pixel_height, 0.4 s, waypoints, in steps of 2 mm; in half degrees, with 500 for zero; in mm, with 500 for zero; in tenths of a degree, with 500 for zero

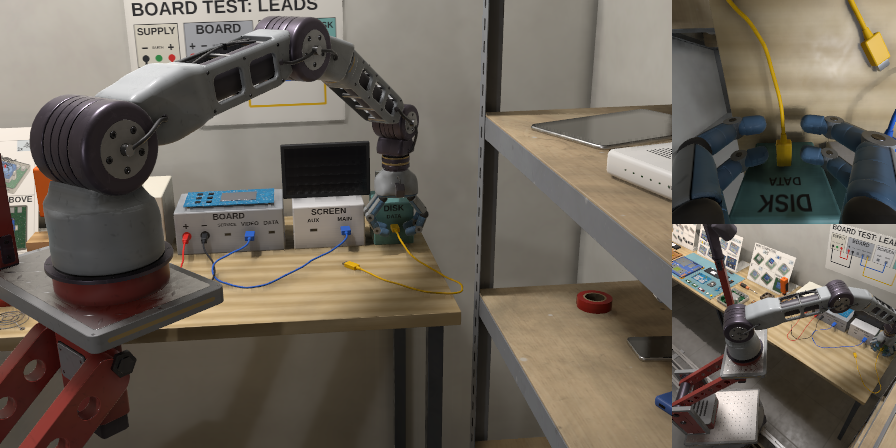R 115 598 1641, 0 100 0, -100 0 -7, 33, tips 19 -25 131, 18 24 130, -18 25 130, -18 -25 130. Base. Camera 1437, -1 33 94, 100 3 0

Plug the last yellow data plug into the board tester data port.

R392222434500500500497t500500500i500498499m500498499r500502499 B500500501
